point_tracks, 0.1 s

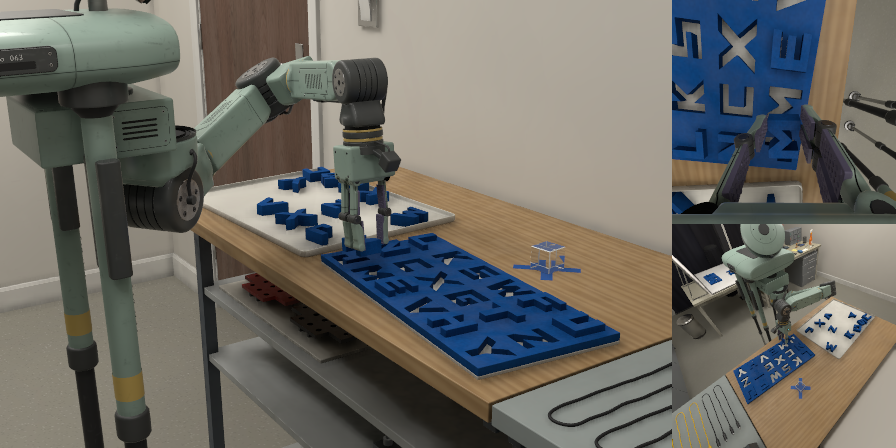R 52 18 1400, 6 98 21, -85 16 -50, 40. Base. Camera 517, -2 -95 -30
0: (363.3, 160.0, 1.375)
1: (383.0, 230.8, 1.415)
2: (351.8, 237.1, 1.385)
base: (0.000, 0.000, 0.000)

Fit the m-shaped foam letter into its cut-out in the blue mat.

0: (372.2, 170.6, 1.354)
1: (393.4, 242.7, 1.389)
2: (360.7, 248.7, 1.365)
